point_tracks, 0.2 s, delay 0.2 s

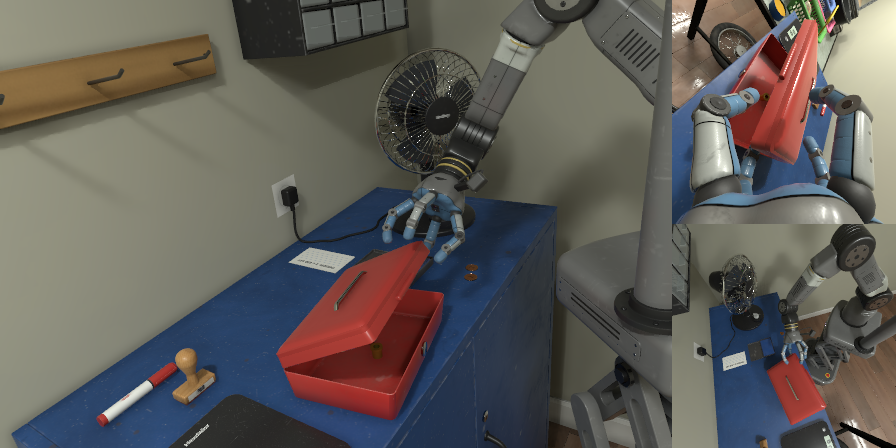R 122 34 812, -49 81 -33, -83 -32 46, 73, tips 0 -43 123, 43 0 123, 0 43 123, -44 0 123. Camera 523, -13 -91 -40
0: (445.8, 184.5, 0.851)
1: (440.8, 255.5, 0.790)
2: (387.0, 235.1, 0.833)
3: (0.000, -0.043, 0.123)
4: (0.043, 0.000, 0.123)
5: (0.000, 0.043, 0.123)
6: (-0.044, 0.000, 0.123)

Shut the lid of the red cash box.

0: (461.0, 205.6, 0.847)
1: (455.0, 283.2, 0.808)
2: (401.4, 256.8, 0.835)
4: (0.043, 0.000, 0.124)
6: (-0.042, 0.000, 0.123)
